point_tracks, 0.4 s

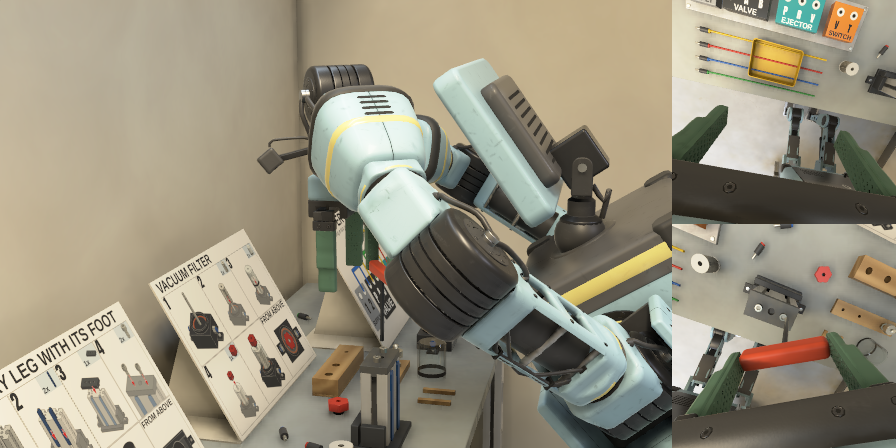R 75 72 1542, 1 98 21, -32 -20 93, 84. L 7 53 1155, 2 98 21, 27 -21 94, 110. Base. Camera 679, -2 -98 -21
0: (381.8, 194.7, 1.516)
1: (393.8, 276.0, 1.493)
2: (370.2, 260.3, 1.590)
10: (338.9, 168.8, 1.129)
11: (354.2, 254.1, 1.216)
12: (325.6, 281.6, 1.093)
base: (0.000, 0.000, 0.000)

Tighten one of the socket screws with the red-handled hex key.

0: (382.2, 195.6, 1.516)
1: (393.8, 275.9, 1.497)
2: (370.6, 262.4, 1.584)
10: (339.3, 168.4, 1.129)
11: (354.5, 253.7, 1.216)
12: (325.9, 281.1, 1.094)
